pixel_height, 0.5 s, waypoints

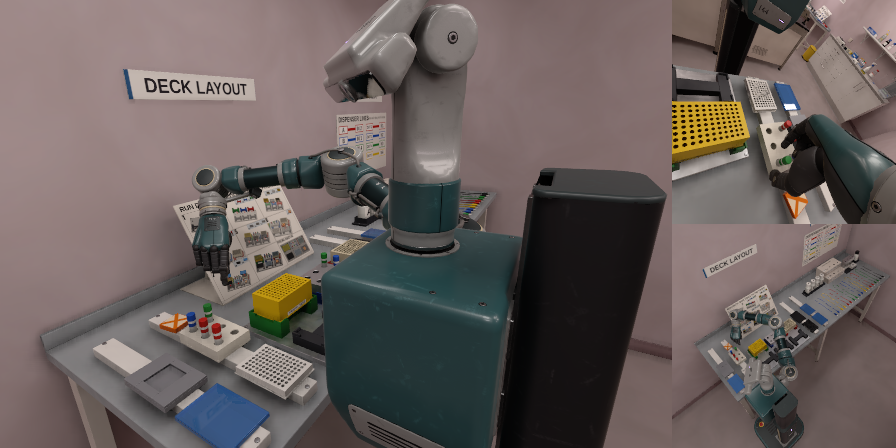R -268 346 731, 1 100 0, 21 0 -98, 22, tips 15 21 124, 15 73 126, 6 43 74, -10 40 66, -21 40 59. Base. Camera 489, -1 30 95, 100 4 0

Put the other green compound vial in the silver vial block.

R203286133500500501501t500500500i500500500m500500499r500500500l500500500 B500500500
